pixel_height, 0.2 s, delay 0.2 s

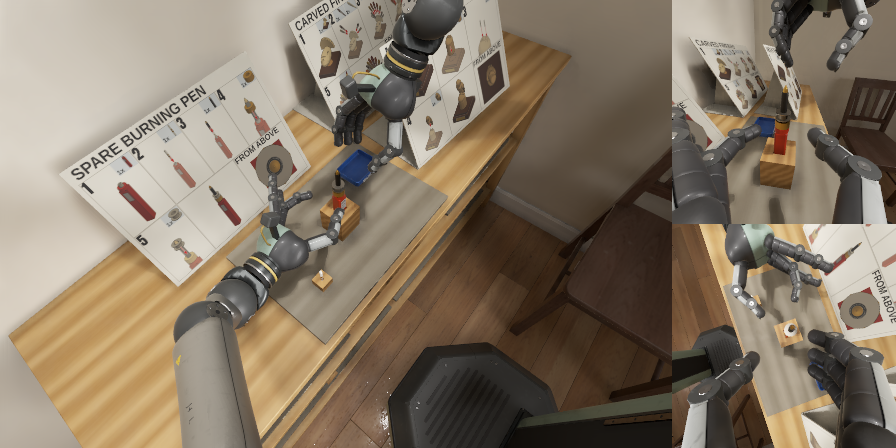R 23 470 437, -38 90 -20, -56 -5 83, 55, tips 0 -37 146, 23 35 147, 0 35 147, -23 35 147. L -54 553 378, 56 8 82, 82 -1 -57, 53, tips 0 37 145, 23 -103 129, 0 -34 146, -23 -98 133. Base. Camera 717, -4 85 52, 100 5 0

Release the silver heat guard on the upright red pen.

R349156237517483476501t500501499i500500500m500500500r500500500 L320205164500500500501t500499500i500500500m500500500r500496496 B500500500
